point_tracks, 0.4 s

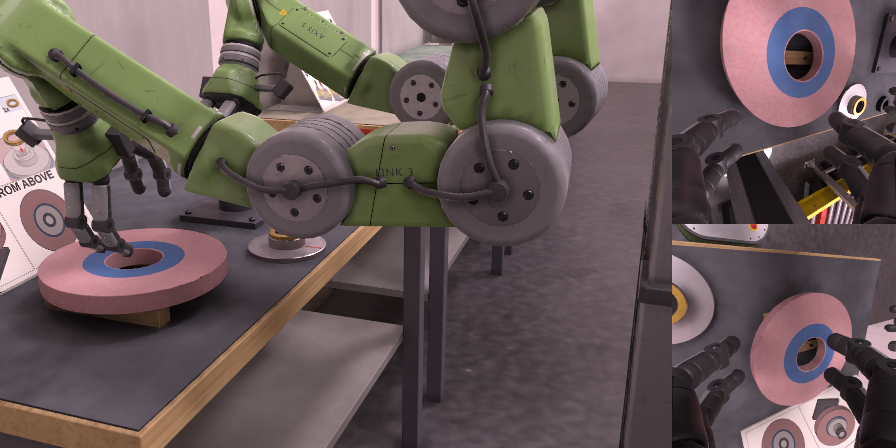R -166 -79 1112, -16 98 -13, -33 -18 -93, 79, tips 18 -47 147, 18 48 147, -18 48 147, -18 -48 147. L -243 -11 925, 20 68 71, 31 -73 61, 79, tips 18 48 147, 18 -47 147, -18 -48 147, -18 48 147. Base. Camera 439, -2 -95 -33
0: (233.6, 87.5, 1.128)
1: (234.5, 176.0, 1.158)
2: (201.7, 158.9, 1.066)
3: (0.018, -0.047, 0.147)
4: (0.018, 0.048, 0.147)
5: (-0.018, 0.048, 0.147)
6: (-0.018, -0.048, 0.147)
10: (87.7, 137.1, 0.840)
11: (149.4, 184.3, 0.955)
12: (109.7, 244.7, 0.895)
13: (0.018, 0.048, 0.147)
14: (0.018, -0.047, 0.147)
15: (-0.018, -0.048, 0.147)
16: (-0.018, 0.048, 0.147)
base: (0.000, 0.000, 0.000)

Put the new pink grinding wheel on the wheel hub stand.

0: (234.5, 87.5, 1.130)
1: (235.3, 175.9, 1.160)
2: (202.5, 158.5, 1.068)
10: (89.3, 136.2, 0.842)
11: (150.4, 183.7, 0.957)
12: (110.9, 243.7, 0.896)
14: (0.018, -0.048, 0.147)
16: (-0.018, 0.047, 0.147)
base: (-0.001, 0.012, 0.000)
